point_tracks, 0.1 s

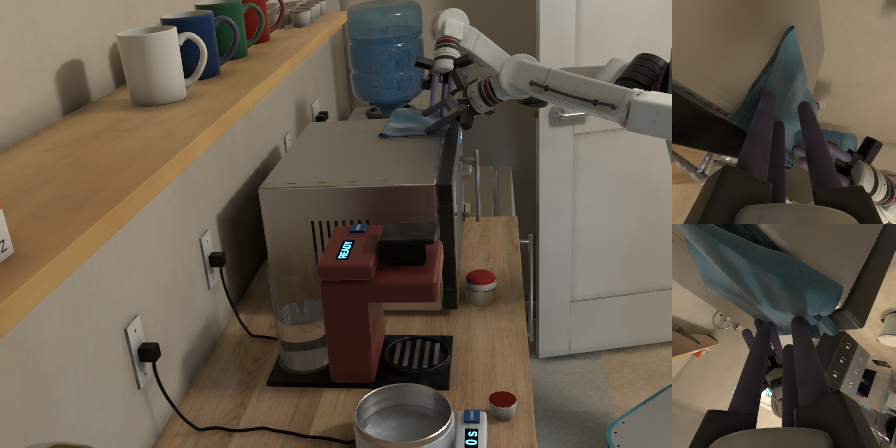R 254 -277 1843, -13 91 -40, 25 42 87, 30. L 219 -234 1769, -68 30 67, -47 -88 -8, 33. Camera 793, -10 -92 -38
0: (444.7, 66.1, 1.891)
1: (439.7, 101.5, 1.821)
2: (442.4, 113.1, 1.864)
10: (472.1, 100.0, 1.689)
11: (425.1, 111.2, 1.767)
12: (435.6, 131.5, 1.771)

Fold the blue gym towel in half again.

0: (444.6, 66.2, 1.891)
1: (439.6, 101.6, 1.821)
2: (442.4, 113.3, 1.865)
10: (471.7, 100.8, 1.684)
11: (425.1, 112.1, 1.764)
12: (435.7, 132.6, 1.767)
